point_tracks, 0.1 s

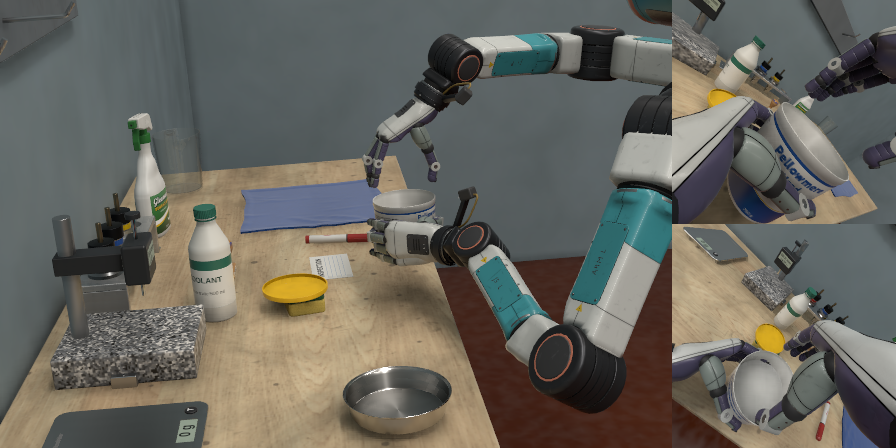R 115 -80 1777, 7 94 32, -99 12 -11, 88, tips 15 -4 122, 21 98 120, 4 100 123, -12 100 120, -29 98 100. L 115 -2 1805, -5 -21 98, 100 -9 3, 93, tips 13 16 120, 20 -100 120, 3 -94 124, -13 -95 121, -28 -102 98. Camera 714, -7 -95 -32
0: (397.6, 108.7, 1.739)
1: (431.9, 173.3, 1.783)
2: (370.7, 180.2, 1.771)
3: (0.015, -0.004, 0.122)
4: (0.021, 0.098, 0.120)
5: (0.004, 0.100, 0.123)
6: (-0.012, 0.100, 0.120)
7: (-0.029, 0.098, 0.100)
10: (408.3, 236.8, 1.687)
11: (432.3, 218.9, 1.806)
12: (368.3, 224.7, 1.803)
13: (0.013, 0.016, 0.120)
14: (0.020, -0.100, 0.120)
15: (0.003, -0.094, 0.124)
16: (-0.013, -0.095, 0.121)
17: (-0.028, -0.102, 0.098)

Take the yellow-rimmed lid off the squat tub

0: (397.9, 107.4, 1.738)
1: (432.4, 172.0, 1.782)
2: (370.8, 178.9, 1.770)
3: (0.015, -0.005, 0.122)
7: (-0.029, 0.098, 0.101)
10: (408.5, 236.0, 1.686)
11: (429.7, 218.3, 1.805)
12: (371.2, 223.7, 1.802)
13: (0.016, -0.009, 0.123)
14: (0.020, -0.070, 0.123)
15: (0.005, -0.071, 0.121)
16: (-0.013, -0.091, 0.121)
